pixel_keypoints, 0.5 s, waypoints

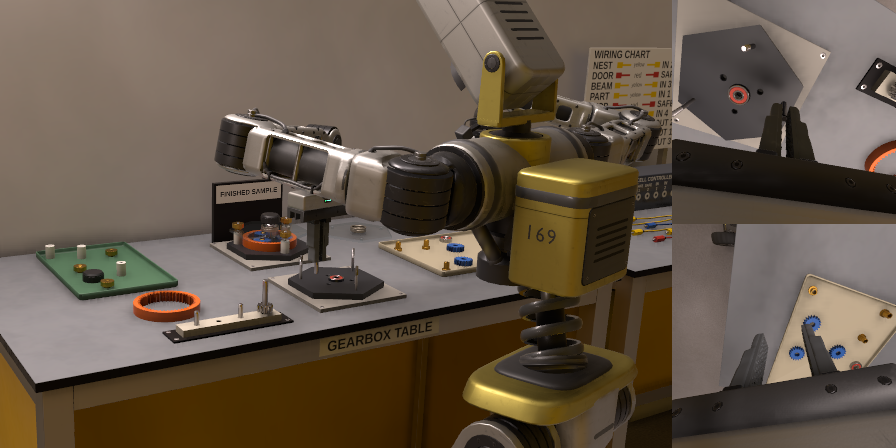R 291 -57 1824, -4 97 25, -89 -15 44, 40. L -35 56 1685, -4 97 24, -74 13 -66, 7. Base. Camera 1409, 4 -97 -25

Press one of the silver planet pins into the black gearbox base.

R648367500 L495464516489558518497555515 B500500500
